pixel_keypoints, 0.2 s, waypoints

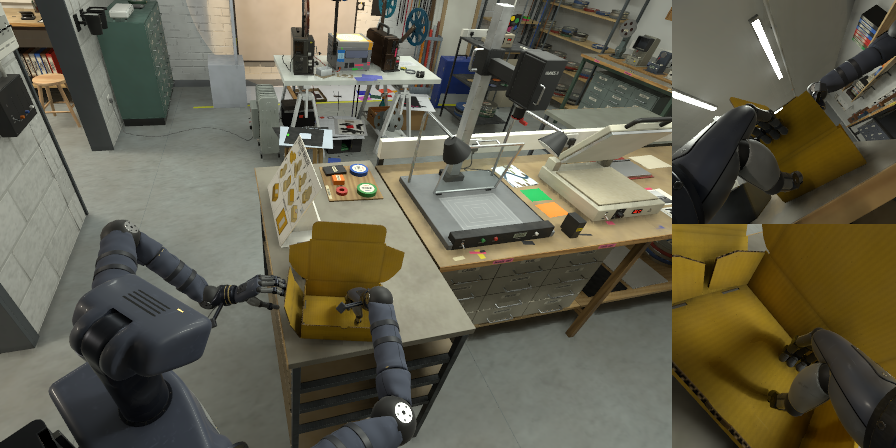R 56 292 1205, -8 77 63, -31 -62 72, 44, tips 15 17 124, 21 76 125, 4 77 125, -13 77 122, -27 79 109. L -173 235 1149, 89 35 30, -46 69 56, 58, tips 15 -10 124, 21 -83 125, 3 -84 126, -13 -84 122, -27 -86 110. Base. Camera 1860, 8 -77 -63

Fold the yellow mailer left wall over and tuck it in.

R520600504521649501513622506t499500500i500500500m500500500r500499500l500500500 L408592500440622502450599498t500500500i500500500m500500499r500500500 B500500500
